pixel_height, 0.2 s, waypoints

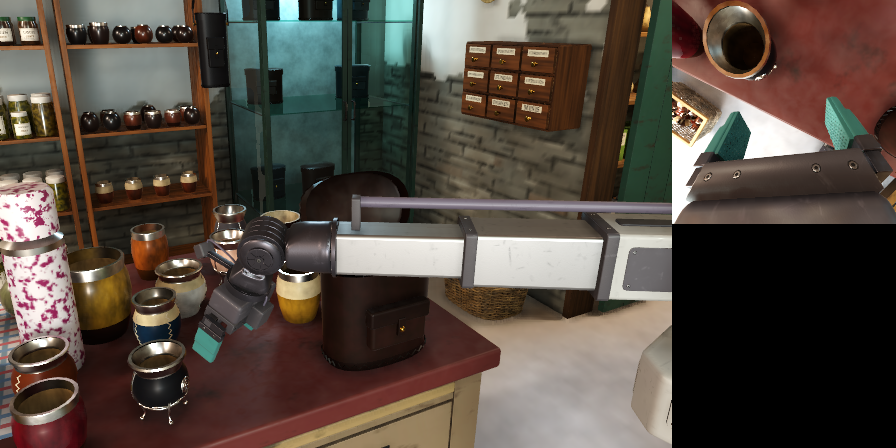R -174 460 763, -39 90 20, 46 0 89, 94. Base. Camera 616, 0 34 94, 100 0 0

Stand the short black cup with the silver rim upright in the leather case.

R195340147494488487500 B500500500
